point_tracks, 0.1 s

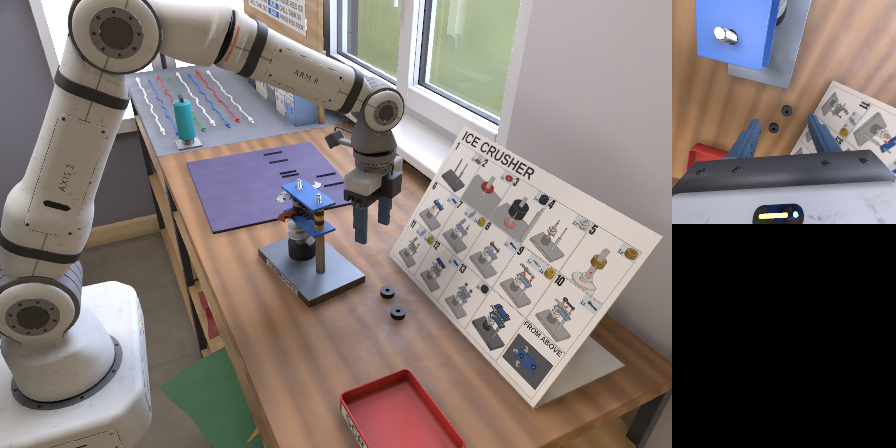R 65 5 911, 2 84 54, 59 -44 67, 63. Camera 643, 0 -84 -54
0: (373.3, 164.5, 0.846)
1: (358.5, 236.6, 0.883)
2: (384.2, 215.5, 0.939)

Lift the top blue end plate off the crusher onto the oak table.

0: (358.2, 134.8, 0.832)
1: (341.5, 208.5, 0.871)
2: (372.3, 190.4, 0.923)
